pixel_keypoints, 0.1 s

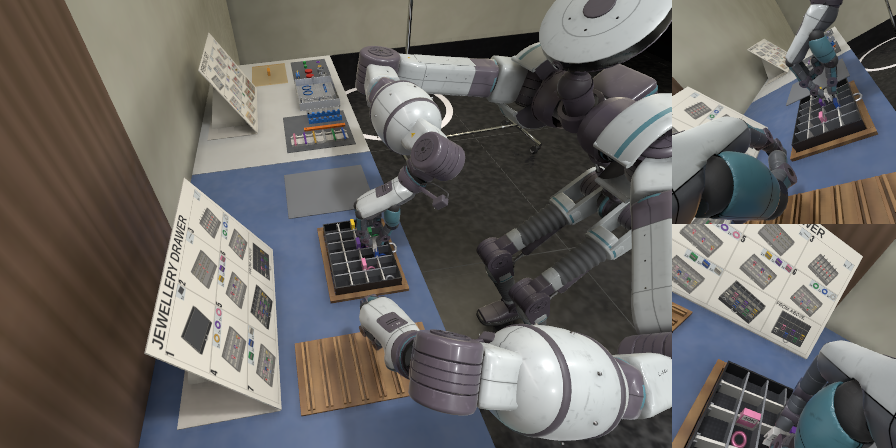R 92 37 928, 2 73 69, -100 -2 5, 0, tips 22 46 153, 24 71 155, 9 56 79. L 80 221 715, -5 60 80, 52 70 -49, 0, tips 45 -96 117, 40 -136 150, 7 -50 80. Base. Camera 742, -5 -73 -68

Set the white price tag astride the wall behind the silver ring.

R548486464548545466540544466t501508497i501493498m500499500 L553638500t500500500i500500500m500500501 B500500500
